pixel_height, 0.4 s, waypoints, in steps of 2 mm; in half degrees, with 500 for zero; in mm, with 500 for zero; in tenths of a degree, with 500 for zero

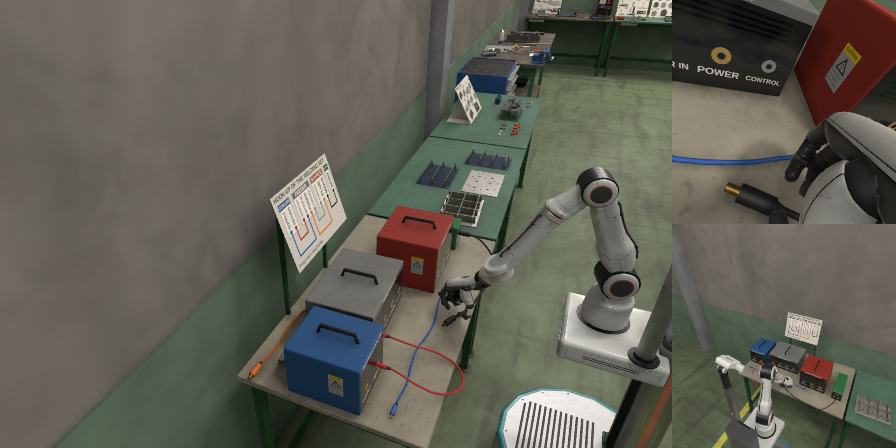R 421 1288 1421, -10 98 -15, -57 7 82, 23, tips 24 36 155, 24 97 157, 9 62 105, -14 57 94, -30 55 85. Base. Camera 1318, -1 52 85, 100 3 0

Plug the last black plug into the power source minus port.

R452315012500499500499t500500500i500500500m500500500r500500500l500500500 B500500500
